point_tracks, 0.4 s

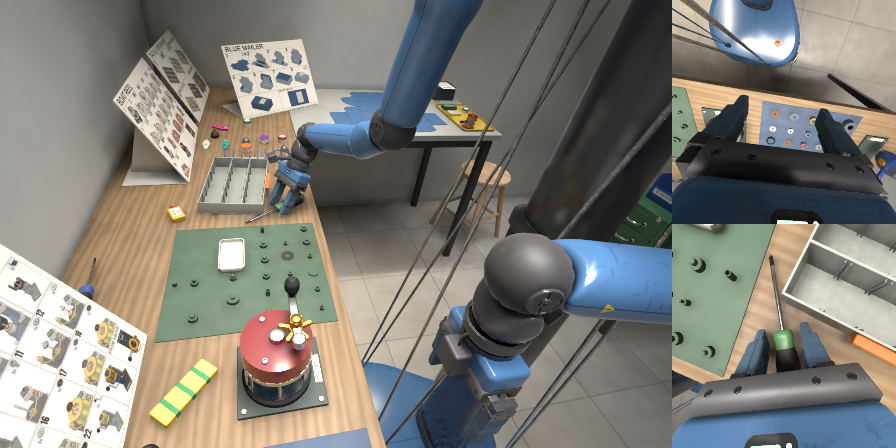R -167 -52 1075, -44 86 26, -67 -50 55, 45. L 159 222 480, -9 79 61, 21 61 -76, 94. Base. Camera 645, 9 -79 -61
0: (294.8, 168.5, 1.045)
1: (284.8, 210.5, 1.057)
2: (271.8, 200.1, 1.093)
10: (487.8, 336.9, 0.407)
11: (477.9, 437.2, 0.437)
12: (437.9, 352.9, 0.524)
base: (0.000, 0.000, 0.000)

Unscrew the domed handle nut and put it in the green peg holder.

0: (294.8, 165.4, 1.039)
1: (284.7, 207.7, 1.052)
2: (271.7, 197.3, 1.087)
10: (487.8, 336.9, 0.407)
11: (478.0, 437.3, 0.437)
12: (437.9, 353.0, 0.524)
